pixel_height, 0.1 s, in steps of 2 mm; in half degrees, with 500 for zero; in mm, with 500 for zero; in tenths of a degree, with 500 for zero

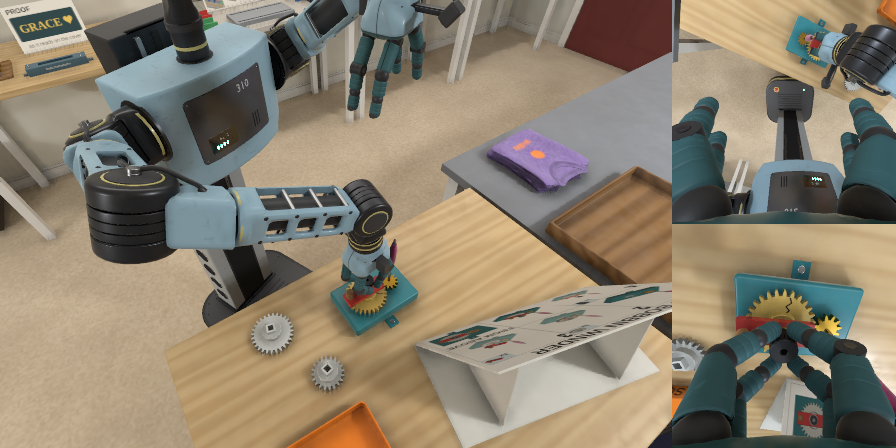R 45 613 383, 6 100 4, 77 -7 64, 4, tips 19 -10 131, 19 10 131, -19 10 131, -19 -10 131. L 70 269 514, 0 100 0, -57 0 -82, 112, tips 19 66 131, 19 -66 131, -19 -66 131, -19 66 131. Base. Camera 1531, -2 75 66, 100 3 0

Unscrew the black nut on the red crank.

R366279459500500500496t500505500i500495500m500496500r500505500 L386085631 B500500500
